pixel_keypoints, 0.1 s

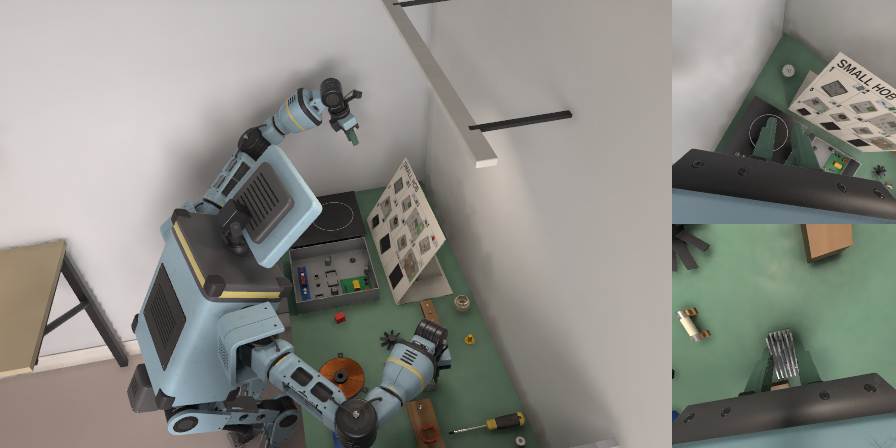R 263 441 1601, 8 72 69, 99 -13 3, 29. L 57 -288 1906, 34 59 73, 47 57 -67, 22. Base. Camera 1454, -8 -72 -68

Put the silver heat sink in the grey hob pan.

R592689494587725494594723494 B500500500
